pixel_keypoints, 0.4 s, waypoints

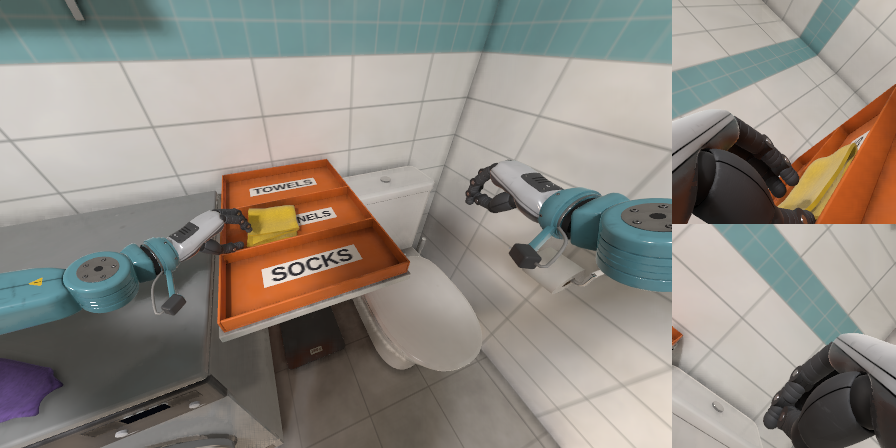R 257 -46 422, -10 18 98, -11 -98 17, 0, tips 13 57 115, 21 44 119, 3 56 123. L -210 27 499, 36 18 92, -38 92 -3, 24, tips 16 -27 125, 21 -66 125, 4 -66 126. Base. Head 9 40. Camera 397, 0 -76 -65

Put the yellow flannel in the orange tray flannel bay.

R695424500636478496632446504t501472510i501520506m500508503 L354502499402527499408505499t499500499i500499500m500500500 B500500500 E500500
